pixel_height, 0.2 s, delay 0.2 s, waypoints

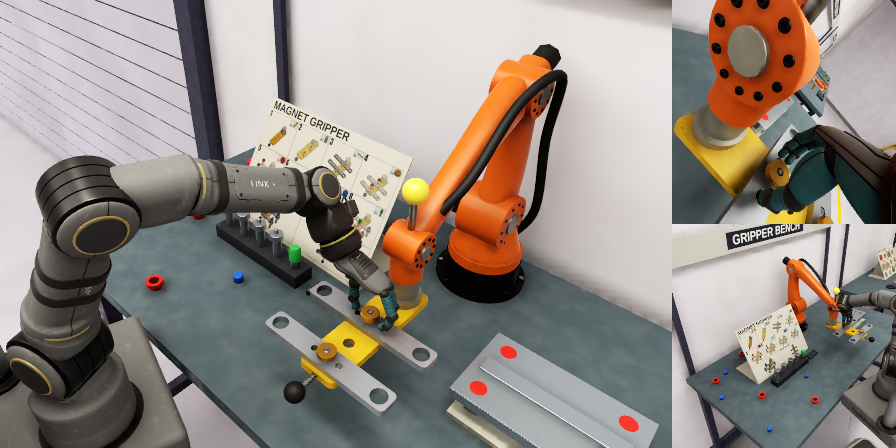R 62 613 592, 0 100 0, 76 0 -64, 44, tips 13 11 105, 18 67 105, 4 68 105. Base. Camera 782, 1 60 80, 100 -1 0

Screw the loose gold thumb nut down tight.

R370312169500452500499t500500500i500500500m500499500 B500500500
